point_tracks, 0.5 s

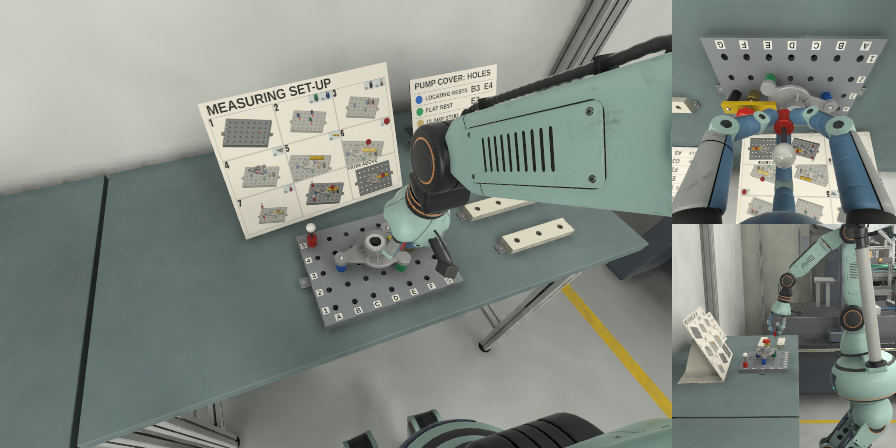R 113 29 573, -5 41 91, -98 -20 3, 16, tips 0 -16 146, 14 7 146, -15 8 146. Base. Head -18 52. Camera 624, 0 -62 -79
0: (419.2, 209.2, 0.464)
1: (410.0, 241.9, 0.572)
2: (389.5, 237.8, 0.574)
3: (0.000, -0.016, 0.146)
4: (0.014, 0.007, 0.146)
5: (-0.015, 0.008, 0.146)
base: (0.000, 0.000, 0.000)
head: (-0.311, 0.907)

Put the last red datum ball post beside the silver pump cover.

0: (363.5, 243.1, 0.494)
1: (364.3, 280.3, 0.590)
2: (352.4, 279.8, 0.590)
3: (0.000, -0.005, 0.141)
4: (-0.002, 0.000, 0.137)
5: (0.001, -0.001, 0.137)
head: (-0.308, 0.907)
